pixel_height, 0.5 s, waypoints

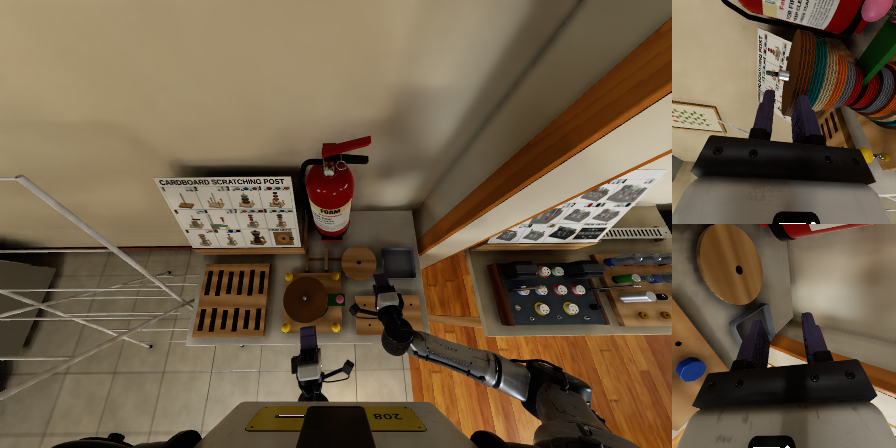R 141 743 84, -10 53 84, -6 -85 53, 42. L -77 685 -53, -12 0 99, 1 100 0, 24. Base. Head 0 69. Camera 914, 0 93 36, 100 0 0

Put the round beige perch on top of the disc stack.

R369279128500503500540 L298334239501512500500 B500500500
